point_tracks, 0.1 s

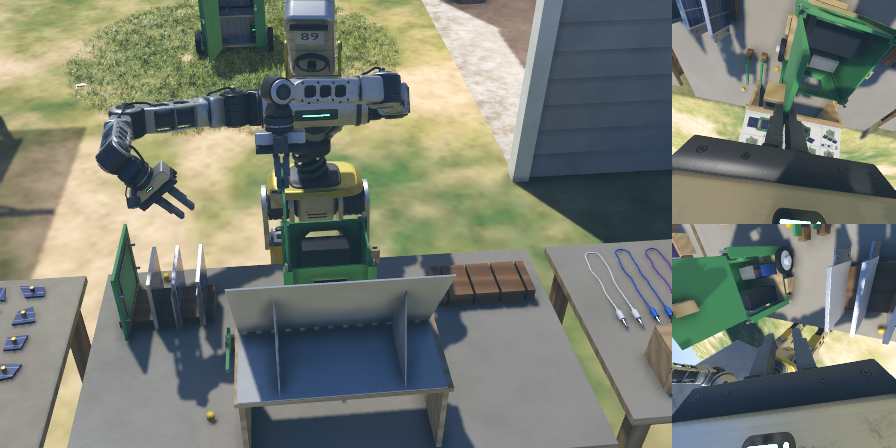R -359 -35 1705, 63 54 56, -75 60 28, 24. L -121 -94 1641, 4 95 30, 100 -6 8, 5. Base. Camera 1334, 0 -80 -61
0: (144.0, 179.3, 1.639)
1: (190.0, 202.5, 1.699)
2: (177.2, 213.7, 1.712)
10: (278.8, 129.6, 1.605)
11: (287.5, 181.5, 1.642)
12: (276.4, 182.1, 1.640)
base: (0.000, 0.000, 0.000)

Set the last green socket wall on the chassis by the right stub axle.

0: (144.1, 179.2, 1.639)
1: (190.1, 202.5, 1.699)
2: (177.2, 213.7, 1.712)
10: (279.2, 127.8, 1.612)
11: (286.5, 179.9, 1.645)
12: (277.5, 180.4, 1.644)
